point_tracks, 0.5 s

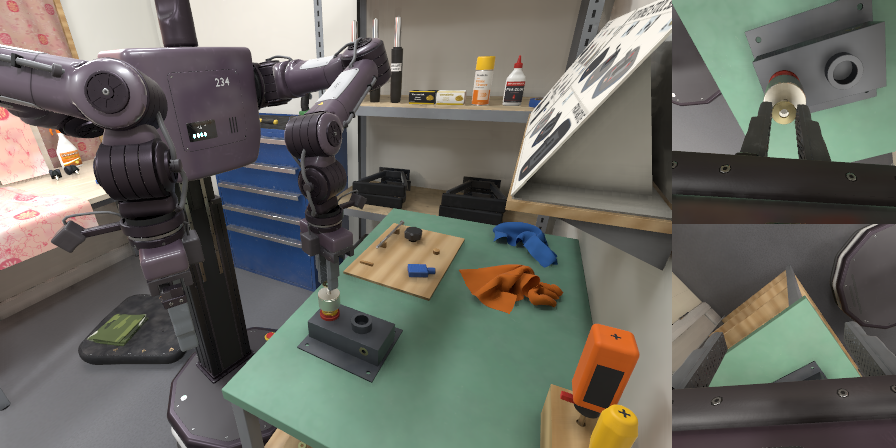R -217 124 481, 4 90 44, -50 -36 79, 110. L -16 111 685, 4 90 44, 60 33 -73, 21. Camera 534, -4 -90 -44
0: (157.6, 236.3, 0.428)
1: (187.5, 341.4, 0.430)
2: (174.0, 288.0, 0.532)
10: (324.1, 224.8, 0.632)
11: (333.3, 283.5, 0.670)
12: (321.1, 274.1, 0.700)

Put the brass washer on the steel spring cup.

0: (157.8, 236.2, 0.429)
1: (187.6, 341.2, 0.430)
2: (174.1, 288.0, 0.532)
10: (324.3, 230.8, 0.639)
11: (330.2, 286.0, 0.685)
12: (324.4, 281.4, 0.699)
